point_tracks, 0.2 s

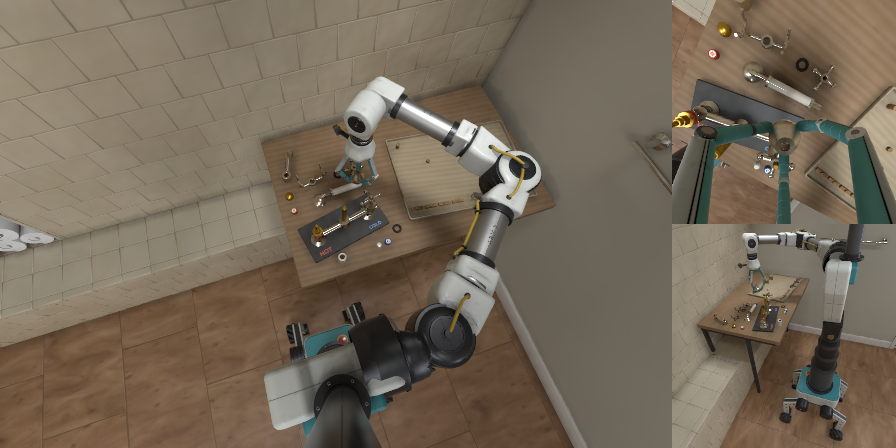R 67 -151 998, 0 36 93, 94 -33 12, 39, tips 0 -25 198, 22 13 199, -23 13 199. Base. Camera 1815, 0 -36 -93
0: (358.3, 154.6, 0.886)
1: (347.3, 178.7, 0.994)
2: (364.3, 173.1, 1.001)
3: (0.000, -0.025, 0.198)
4: (0.022, 0.013, 0.199)
5: (-0.023, 0.013, 0.199)
base: (0.000, 0.000, 0.000)

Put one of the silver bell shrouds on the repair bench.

0: (370.3, 147.9, 0.934)
1: (360.3, 169.8, 1.045)
2: (373.0, 167.6, 1.047)
3: (0.000, -0.011, 0.195)
4: (0.003, 0.001, 0.192)
5: (-0.004, 0.001, 0.192)
